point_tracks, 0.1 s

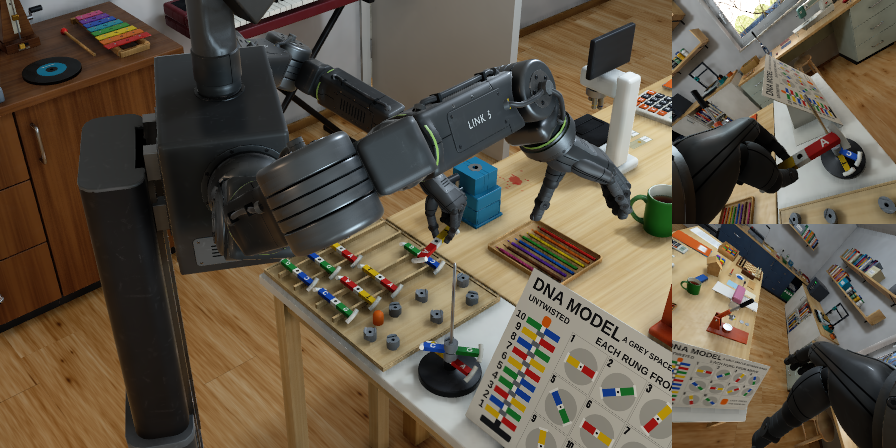R 294 -19 1140, 3 81 58, 98 -13 12, 81, tips 13 -10 103, 18 89 104, 3 89 105, -11 90 102, -24 88 86. L 194 21 1702, -3 86 52, -81 -32 49, 3, tips 13 -29 104, 13 -51 105, 5 -38 53, -8 -35 47, -18 -35 43. Base. Camera 1266, -4 -81 -58
0: (587.0, 121.7, 1.070)
1: (535.6, 212.6, 1.133)
2: (613.6, 202.1, 1.146)
3: (0.013, -0.010, 0.103)
4: (0.018, 0.089, 0.104)
5: (0.003, 0.089, 0.105)
6: (-0.011, 0.090, 0.102)
7: (-0.024, 0.088, 0.086)
10: (446.6, 176.9, 1.640)
11: (435.5, 232.6, 1.707)
12: (446.2, 236.6, 1.696)
13: (0.013, -0.029, 0.104)
14: (0.013, -0.051, 0.105)
15: (0.005, -0.038, 0.053)
16: (-0.008, -0.035, 0.047)
17: (-0.018, -0.035, 0.043)
base: (0.000, 0.000, 0.000)

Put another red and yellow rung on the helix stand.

0: (587.1, 121.8, 1.070)
1: (535.8, 212.6, 1.133)
2: (613.7, 202.1, 1.146)
10: (466.3, 180.0, 1.559)
11: (453.9, 236.7, 1.631)
12: (461.3, 242.2, 1.617)
13: (0.014, -0.041, 0.101)
14: (0.015, -0.039, 0.101)
16: (-0.009, -0.035, 0.047)
17: (-0.018, -0.034, 0.044)
